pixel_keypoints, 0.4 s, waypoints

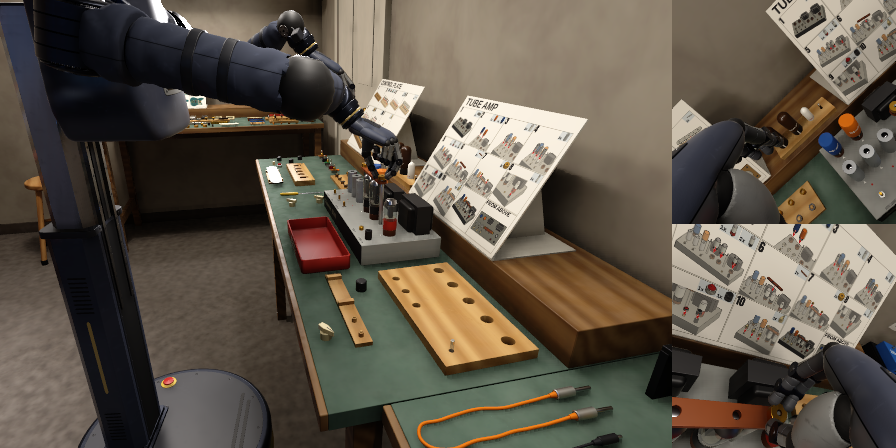R 108 -119 987, 10 92 37, 97 -1 -23, 12, tips 15 32 124, 24 58 125, 6 60 125, -10 43 56, -22 41 51. L -17 -351 1204, 0 92 38, -100 2 -6, 96, tips 15 12 123, 21 -106 124, 4 -106 125, -13 -107 122, -28 -104 102. Base. Camera 450, 0 -92 -38

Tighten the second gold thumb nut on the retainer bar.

R544344507542422503548425493t501514496i498492497m500493497r500500500l501499501 L493248499 B500500500
